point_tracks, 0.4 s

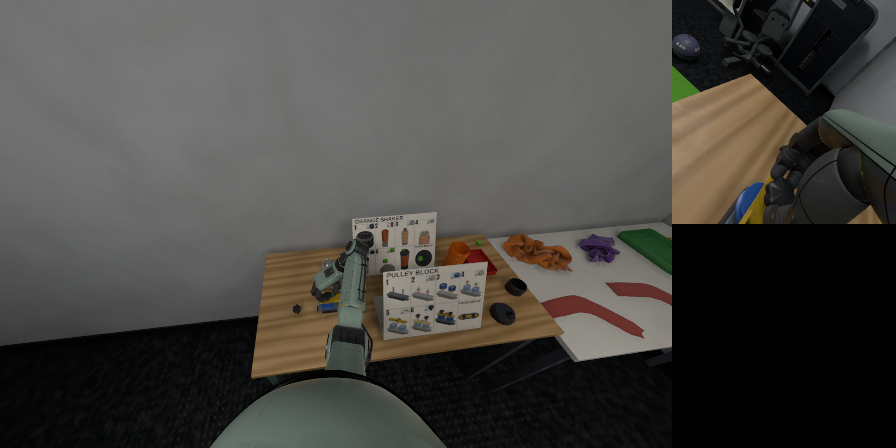R -36 300 940, 0 73 69, -96 19 -20, 28, tips 19 32 149, 32 78 150, 8 80 150, -13 51 67. Base. Head -5 43. Camera 976, 0 -73 -69
0: (325.6, 278.5, 0.857)
1: (331.9, 293.0, 0.945)
2: (320.8, 295.8, 0.935)
3: (0.019, 0.032, 0.149)
4: (0.032, 0.078, 0.150)
5: (0.008, 0.080, 0.150)
6: (-0.013, 0.051, 0.067)
base: (0.000, 0.000, 0.000)
head: (-0.080, 0.758)

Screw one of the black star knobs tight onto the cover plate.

0: (325.6, 278.6, 0.857)
1: (330.3, 293.8, 0.942)
2: (322.5, 295.1, 0.938)
3: (0.023, 0.066, 0.136)
4: (0.028, 0.061, 0.145)
5: (0.007, 0.062, 0.143)
6: (-0.013, 0.052, 0.067)
